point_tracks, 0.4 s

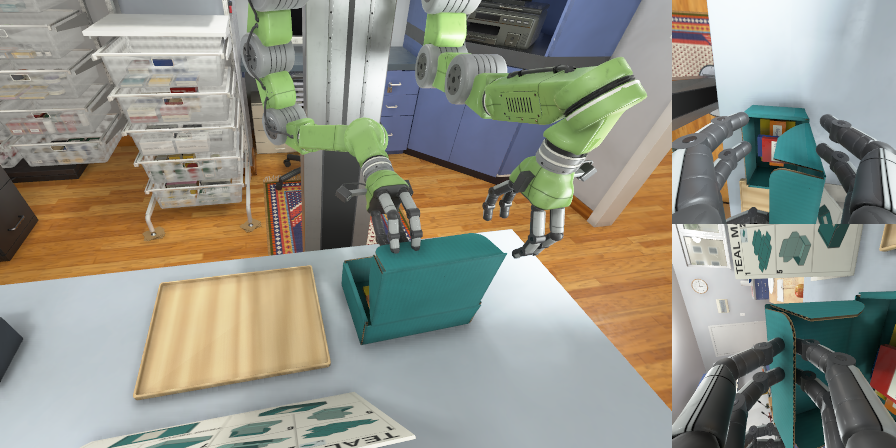R 115 39 575, 21 85 -48, -12 51 85, 0, tips 18 -6 145, 18 8 146, -18 8 147, -18 -7 144. L 319 12 612, -7 70 72, 25 71 -66, 76, tips 18 46 147, 18 -46 147, -18 -46 147, -18 46 146. Base. Camera 1500, 5 -75 -65
0: (383.0, 189.3, 0.633)
1: (404.1, 243.1, 0.566)
2: (400.7, 248.4, 0.583)
3: (0.018, -0.006, 0.145)
4: (0.018, 0.008, 0.146)
5: (-0.018, 0.008, 0.147)
6: (-0.018, -0.007, 0.144)
10: (544.3, 177.4, 0.526)
11: (527.0, 249.8, 0.581)
12: (495.7, 211.7, 0.644)
13: (0.018, 0.046, 0.147)
14: (0.018, -0.046, 0.147)
15: (-0.018, -0.046, 0.147)
16: (-0.018, 0.046, 0.146)
base: (0.000, 0.000, 0.000)

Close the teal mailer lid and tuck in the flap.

0: (376.8, 195.1, 0.673)
1: (397.1, 243.2, 0.600)
2: (394.3, 248.9, 0.616)
3: (0.018, 0.006, 0.139)
4: (0.018, -0.012, 0.135)
5: (-0.018, -0.013, 0.135)
6: (-0.018, 0.011, 0.136)
10: (544.9, 177.9, 0.526)
11: (527.5, 250.3, 0.580)
12: (496.1, 212.1, 0.644)
